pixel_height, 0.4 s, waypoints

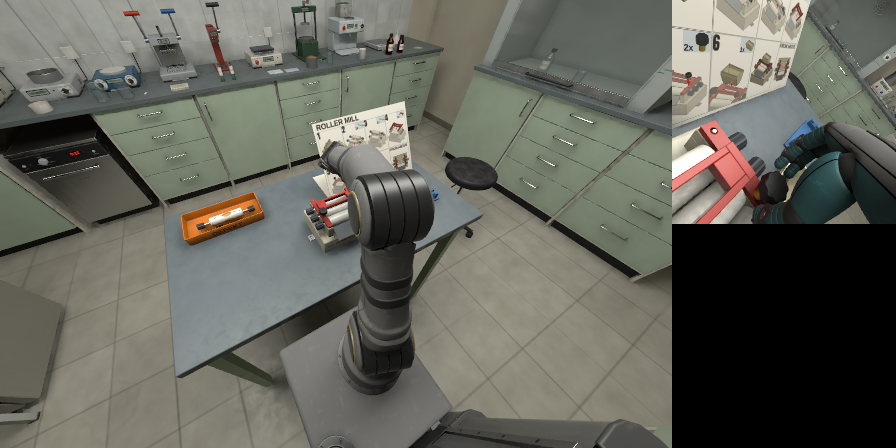R 78 503 550, 0 100 -1, 79 1 62, 38, tips 12 14 105, 18 64 106, 3 64 105. Base. Head -29 50. Camera 643, 0 76 65, 100 0 0

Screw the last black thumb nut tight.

R359195139500408501501t500500500i500500500m500500500 B500500500 E500500
